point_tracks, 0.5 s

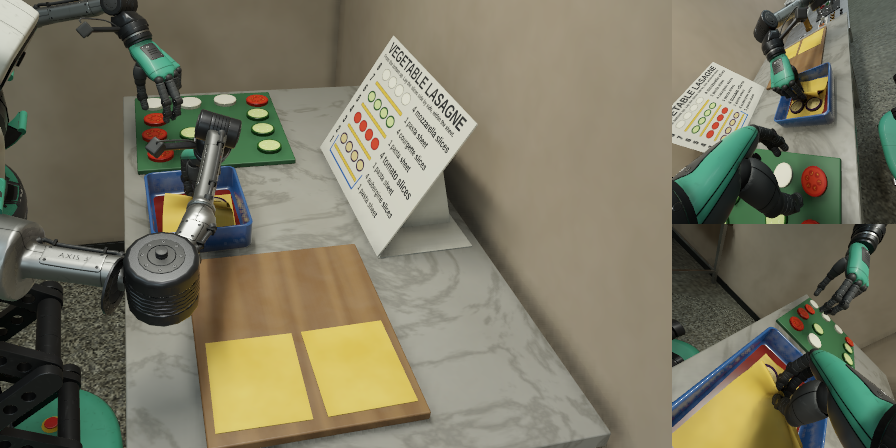R -266 -50 1306, -6 82 57, -44 -54 72, 0, tips 18 38 123, 24 54 124, 6 46 125, -10 43 56, -22 42 51. L -374 -239 1430, -5 82 57, -79 -38 48, 61, tips 15 -8 124, 24 -85 125, 6 -85 125, -10 -40 66, -21 -40 59. Base. Camera 771, 6 -82 -57
0: (192.4, 140.9, 1.237)
1: (197.4, 199.3, 1.299)
2: (194.4, 193.9, 1.313)
3: (0.018, 0.038, 0.123)
4: (0.024, 0.054, 0.124)
5: (0.006, 0.046, 0.125)
6: (-0.010, 0.043, 0.056)
7: (-0.022, 0.042, 0.051)
10: (150.5, 53.5, 1.362)
11: (143.3, 103.0, 1.449)
12: (169.3, 114.7, 1.410)
13: (0.015, -0.008, 0.124)
14: (0.024, -0.085, 0.125)
15: (0.006, -0.085, 0.125)
16: (-0.010, -0.040, 0.066)
17: (-0.021, -0.040, 0.059)
base: (0.000, 0.000, 0.000)

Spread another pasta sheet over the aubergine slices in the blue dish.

0: (191.4, 141.8, 1.248)
1: (196.6, 199.6, 1.309)
2: (193.5, 194.2, 1.324)
3: (0.019, 0.060, 0.113)
4: (0.021, 0.044, 0.120)
5: (0.004, 0.034, 0.117)
6: (-0.011, 0.043, 0.056)
7: (-0.021, 0.041, 0.051)
10: (150.5, 53.5, 1.362)
11: (143.2, 103.0, 1.449)
12: (169.4, 114.7, 1.410)
17: (-0.022, -0.040, 0.058)
